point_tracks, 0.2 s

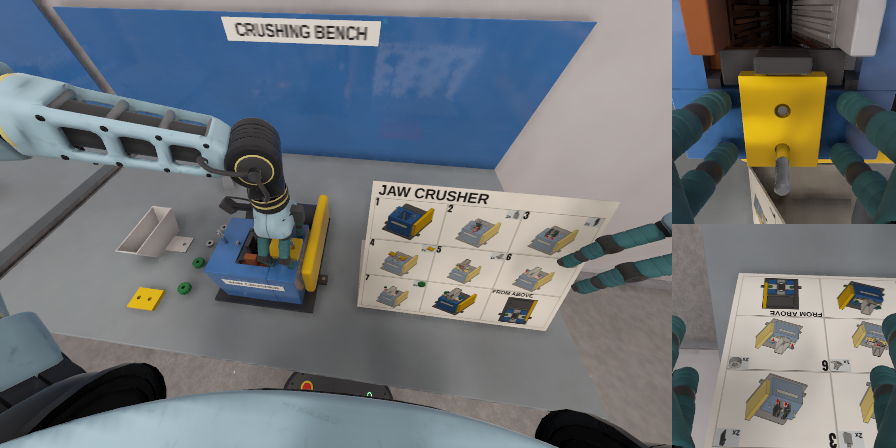R 387 69 294, 0 61 79, -100 -7 5, 112, tips 19 -66 131, 19 66 131, -19 66 131, -19 -66 131. L -102 44 460, 0 61 79, 13 -79 60, 61, tips 18 39 131, 19 -39 131, -19 -38 131, -19 39 131. Camera 547, 0 -61 -79
0: (770.7, 218.6, 0.199)
1: (683.9, 279.8, 0.291)
2: (576.9, 271.6, 0.298)
3: (0.019, -0.066, 0.131)
4: (0.019, 0.066, 0.131)
5: (-0.019, 0.066, 0.131)
6: (-0.019, -0.066, 0.131)
10: (272.1, 205.4, 0.365)
11: (290.1, 228.7, 0.484)
12: (279.8, 262.1, 0.436)
13: (0.018, 0.039, 0.131)
14: (0.019, -0.039, 0.131)
15: (-0.019, -0.038, 0.131)
16: (-0.019, 0.039, 0.131)

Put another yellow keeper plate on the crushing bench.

0: (770.6, 218.5, 0.199)
1: (683.8, 279.7, 0.291)
2: (576.8, 271.4, 0.298)
10: (272.0, 206.0, 0.365)
11: (289.2, 231.8, 0.480)
12: (280.9, 258.9, 0.441)
13: (0.018, 0.029, 0.132)
14: (0.019, -0.029, 0.131)
15: (-0.019, -0.029, 0.131)
16: (-0.019, 0.029, 0.132)
